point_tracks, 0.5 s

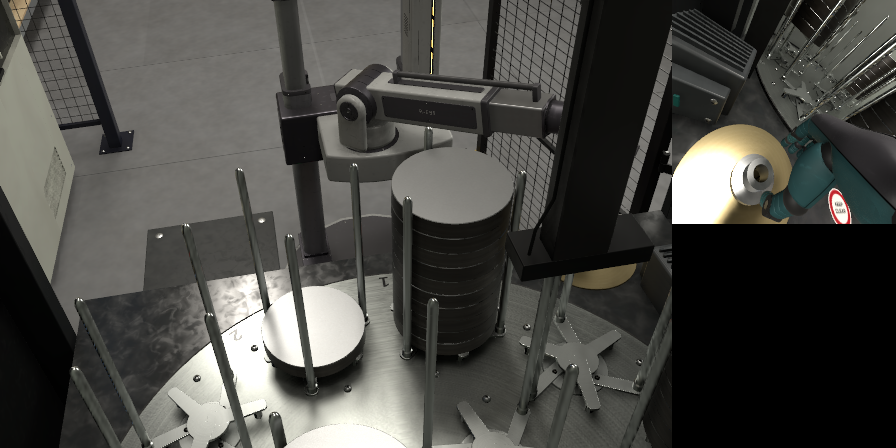R 559 5 1535, 7 74 67, -25 66 -70, 66, tips 15 6 122, 21 88 123, 3 87 123, -13 86 120, -28 85 105. Camera 1151, -7 -74 -67
0: (596.5, 183.1, 1.455)
1: (586.6, 212.5, 1.566)
2: (586.7, 238.3, 1.505)
3: (0.015, 0.006, 0.122)
4: (0.021, 0.088, 0.123)
5: (0.003, 0.087, 0.123)
6: (-0.013, 0.086, 0.120)
7: (-0.028, 0.085, 0.105)

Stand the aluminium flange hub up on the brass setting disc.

0: (585.8, 161.3, 1.426)
1: (576.5, 191.2, 1.541)
2: (575.4, 220.7, 1.470)
3: (0.015, -0.001, 0.122)
4: (0.021, 0.095, 0.122)
5: (0.004, 0.095, 0.123)
6: (-0.012, 0.096, 0.120)
7: (-0.028, 0.095, 0.102)
